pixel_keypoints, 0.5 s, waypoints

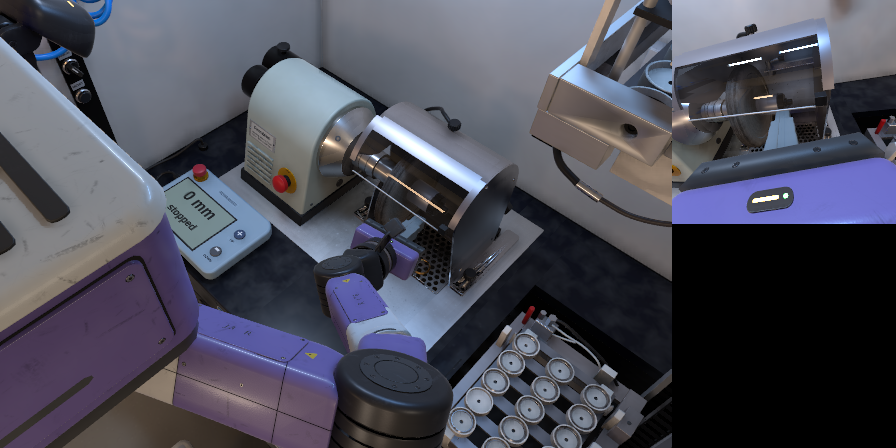R 148 0 1001, 54 -35 77, 81 46 -36, 0. Camera 982, 1 -63 -78

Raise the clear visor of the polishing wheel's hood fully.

R538516420568465422580474419
